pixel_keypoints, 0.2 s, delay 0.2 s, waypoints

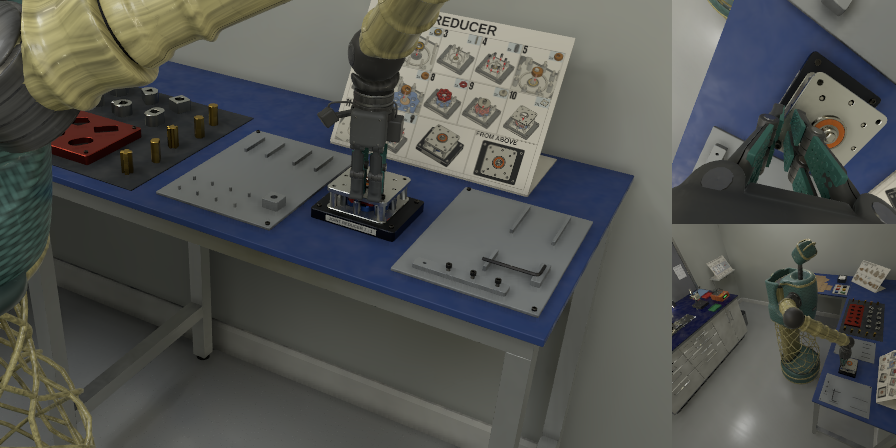R 52 -60 1408, -4 87 50, 23 -47 85, 12. Base. Camera 722, 5 -87 -50

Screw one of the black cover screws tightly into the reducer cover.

R549346498542453499545440499 B500500501
